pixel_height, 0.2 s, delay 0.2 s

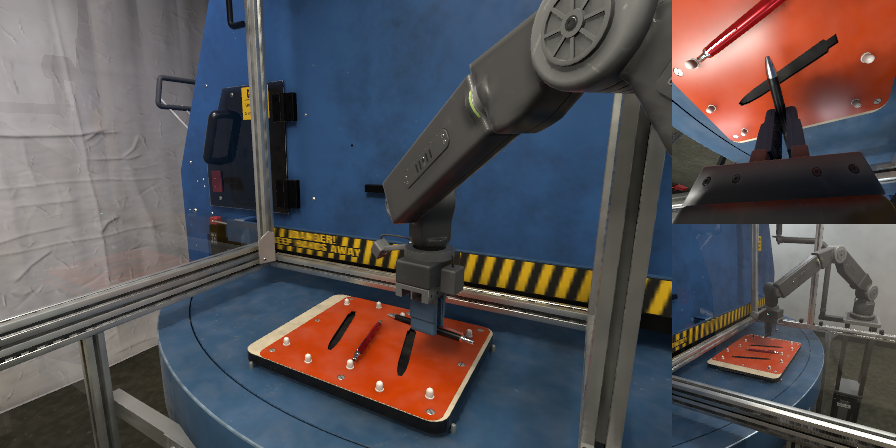R 132 264 545, 0 100 0, 66 0 75, 10. Camera 345, 0 20 98, 100 2 0

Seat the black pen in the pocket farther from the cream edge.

R422320081500464500498
